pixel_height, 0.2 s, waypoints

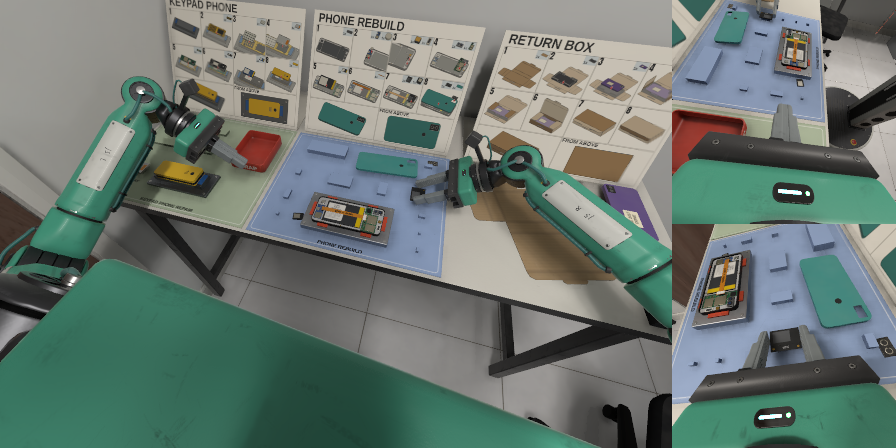R 205 511 460, -79 58 21, 26 0 97, 45. L -215 436 482, 79 57 -22, -27 0 -96, 0. Base. Camera 534, 0 81 58, 100 0 0

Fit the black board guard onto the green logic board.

R419191023501500500499 L240161098500500500501 B500500500
